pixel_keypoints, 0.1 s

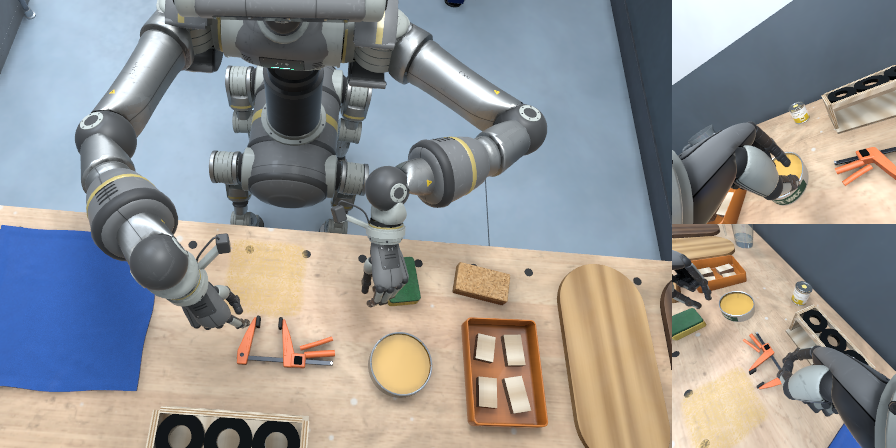R -179 119 895, 5 -10 99, 35 93 8, 0, tips 27 65 79, 24 92 102, 4 34 53, -8 31 50, -19 32 46. L 57 126 957, -26 60 76, -31 -79 53, 5, tips 13 -27 105, 13 -53 106, 5 -36 62, -8 -34 55, -18 -33 50. Camera 1077, 7 -41 -91

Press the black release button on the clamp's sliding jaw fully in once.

done
